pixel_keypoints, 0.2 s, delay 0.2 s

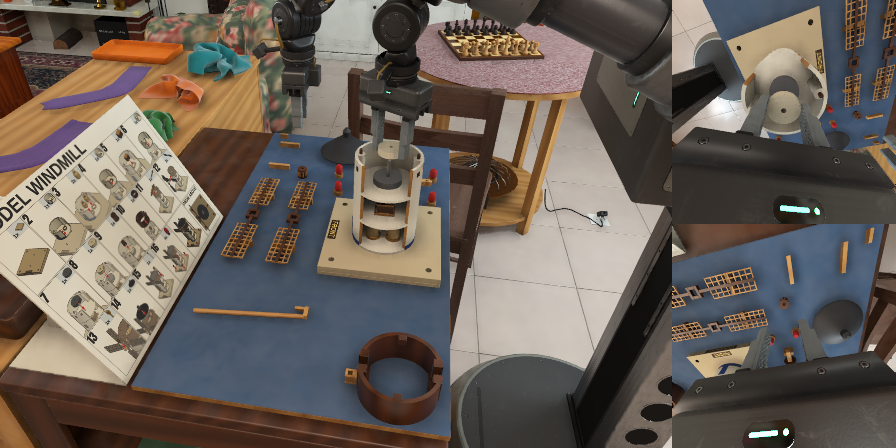R -77 -230 1117, -1 79 61, 14 -60 79, 40. L 93 -133 887, -1 79 61, -78 -39 49, 43. Base. Camera 661, 1 -79 -61

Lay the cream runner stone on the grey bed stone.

R461258500 L559287501540379499566394504 B500500500
